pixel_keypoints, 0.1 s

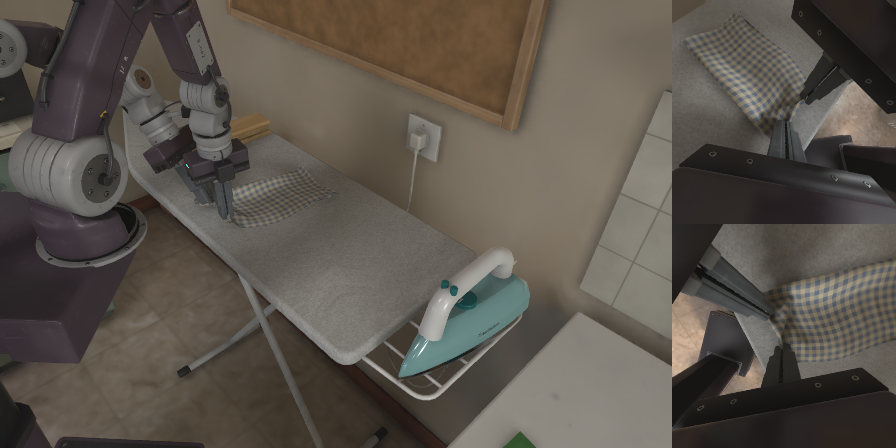R -225 -27 1066, 0 76 65, 84 -35 42, 2. L -278 -58 1109, 45 80 40, -36 57 -74, 2. Camera 1554, 2 -79 -62

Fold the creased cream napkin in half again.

R380399492384476493391472490 L335380491364458490372448494
